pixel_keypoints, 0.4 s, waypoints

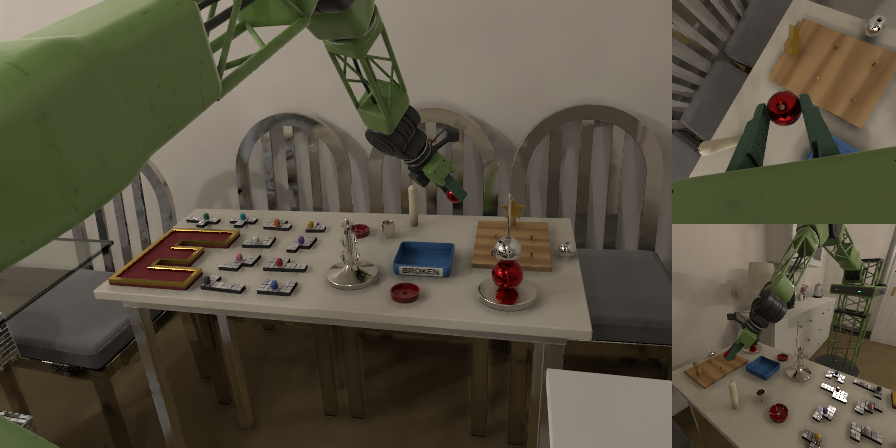R 271 -67 1272, 65 53 55, 44 34 -83, 39. Base. Camera 601, -10 -91 -41

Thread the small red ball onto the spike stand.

R602378433626424434641435436
